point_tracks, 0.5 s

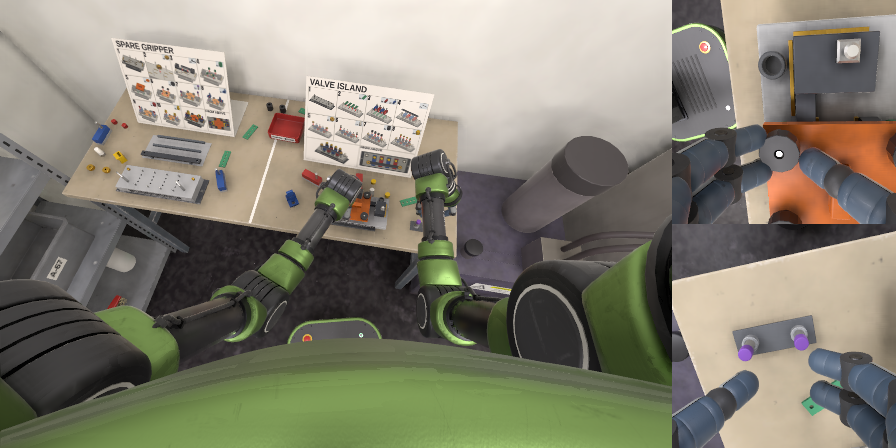R 300 -34 924, 0 39 92, -96 -26 11, 32, tips 0 -25 145, 12 24 147, -12 24 147. L 34 -42 970, -3 48 87, 31 -83 47, 18, tips 0 18 143, 12 -20 147, -12 -14 146. Base. Head -4 67. Camera 965, 0 -39 -92
0: (443.5, 193.6, 0.814)
1: (438.6, 214.2, 0.921)
2: (422.2, 210.1, 0.927)
3: (0.000, -0.025, 0.145)
4: (0.012, 0.024, 0.147)
5: (-0.012, 0.024, 0.147)
10: (347.9, 189.0, 0.865)
11: (347.0, 205.7, 0.979)
12: (343.7, 215.0, 0.961)
13: (0.000, 0.018, 0.143)
14: (0.012, -0.020, 0.147)
15: (-0.012, -0.014, 0.146)
base: (0.000, 0.000, 0.000)
head: (-0.072, 1.164)

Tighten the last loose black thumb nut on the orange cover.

0: (443.5, 193.6, 0.813)
1: (438.6, 214.2, 0.921)
2: (422.2, 210.1, 0.926)
10: (347.5, 188.2, 0.860)
11: (347.3, 203.0, 0.978)
12: (342.7, 216.5, 0.952)
13: (0.000, 0.025, 0.145)
14: (0.012, -0.026, 0.146)
15: (-0.012, -0.027, 0.146)
